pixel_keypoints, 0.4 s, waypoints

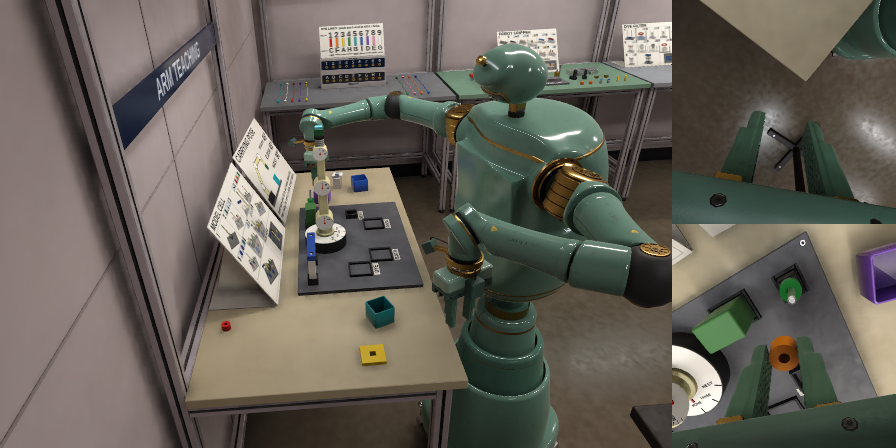R -67 -151 1739, 5 88 48, 21 -48 85, 23. L 250 189 1013, 5 87 50, 89 -27 37, 33. Base. Camera 1727, -5 -87 -50

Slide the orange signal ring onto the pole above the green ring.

R469382511470432514472427508 L626564500 B500500500
